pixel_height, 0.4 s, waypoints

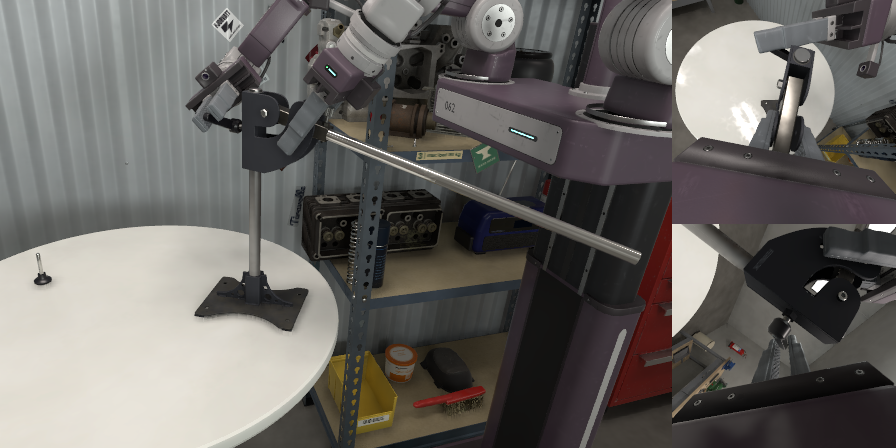R -164 150 683, 3 10 -99, 76 -64 -5, 15. L -45 177 686, -52 82 24, 42 0 91, 28. Camera 467, 3 40 92, 100 -7 0

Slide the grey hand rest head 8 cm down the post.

R209152266499500500497 L294175239500500499490
